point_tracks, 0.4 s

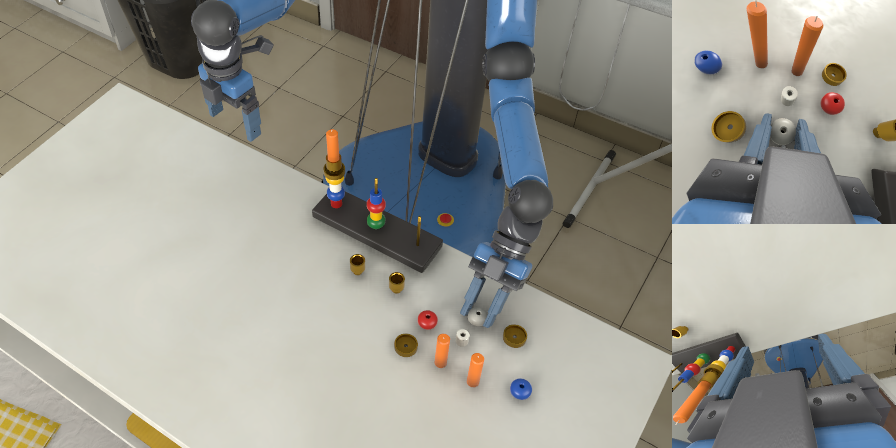R -193 -197 1463, 4 62 78, -74 -50 44, 94. L 256 163 1389, -37 91 20, -82 -42 38, 35. Camera 1217, -4 -62 -78
0: (223.7, 69.9, 1.369)
1: (254.4, 132.7, 1.438)
2: (213.2, 106.0, 1.488)
10: (505.0, 253.4, 1.365)
11: (463.6, 306.2, 1.399)
12: (491.0, 320.5, 1.378)

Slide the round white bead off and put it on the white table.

0: (223.7, 69.9, 1.369)
1: (254.4, 132.7, 1.437)
2: (213.2, 106.1, 1.488)
10: (504.9, 253.6, 1.365)
11: (459.4, 304.2, 1.403)
12: (495.2, 322.9, 1.375)
